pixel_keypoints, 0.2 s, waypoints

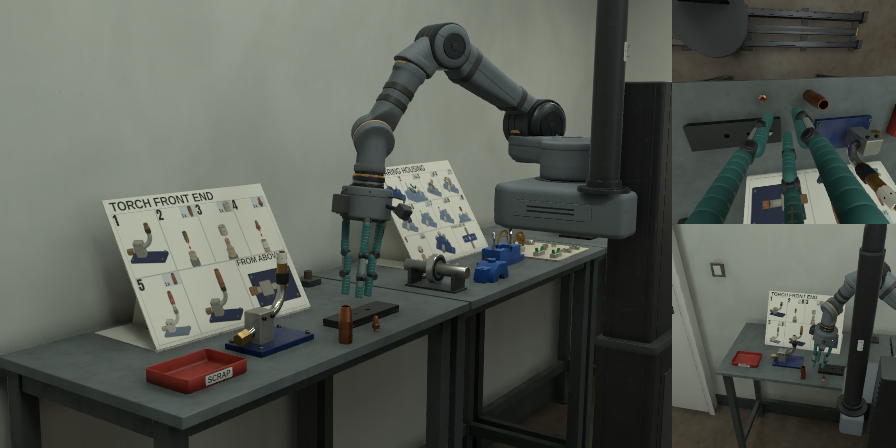R 43 127 1640, -10 99 2, 9 3 -100, 35. Base. Camera 1306, 0 -99 -15

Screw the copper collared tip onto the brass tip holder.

R535521501527607505539614508
